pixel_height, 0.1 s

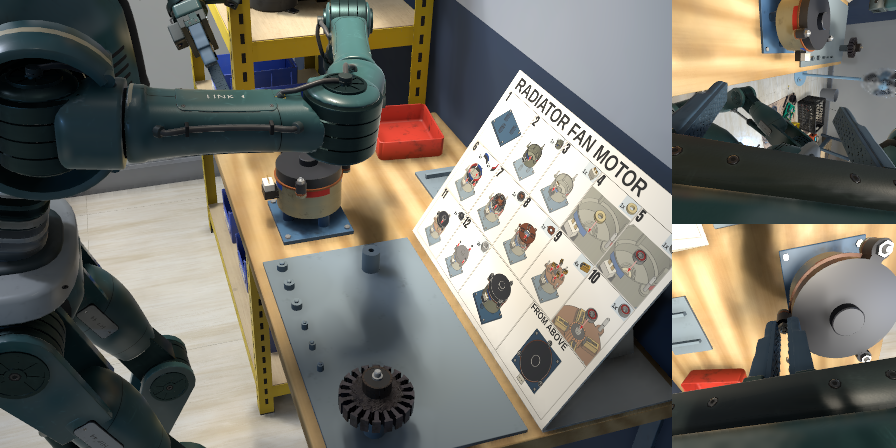R 20 587 1044, 0 100 0, -94 0 -34, 9. L -202 532 1204, 40 59 -70, -5 -75 -66, 110. Base. Camera 711, 0 57 82, 100 -1 0

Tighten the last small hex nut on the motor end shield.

R345148124500539500497 B500500500
